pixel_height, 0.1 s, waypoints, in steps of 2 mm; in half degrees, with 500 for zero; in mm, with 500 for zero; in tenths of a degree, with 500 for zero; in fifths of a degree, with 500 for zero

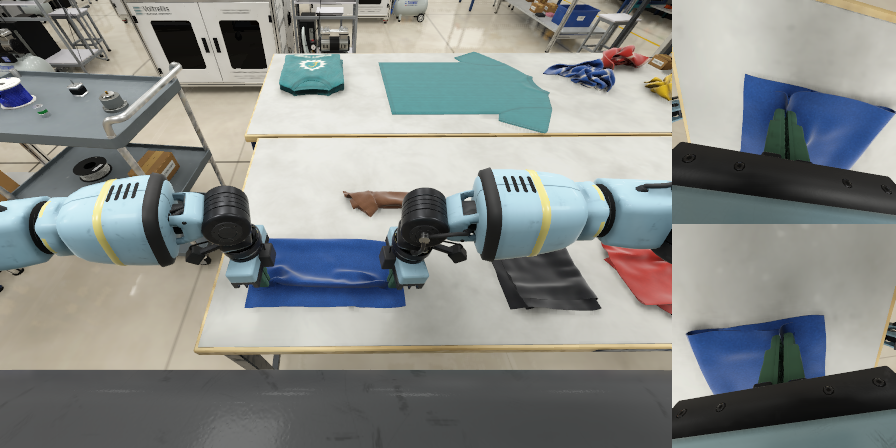R 124 522 252, -6 100 -3, 7 -3 -100, 3. L -156 519 253, 6 100 -4, 0 4 100, 2. Base. Head 0 52. Camera 1362, 0 79 62, 100 0 0

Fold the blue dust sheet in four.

R392280420504501500497 L262279421504500501498 B501500500 E496497
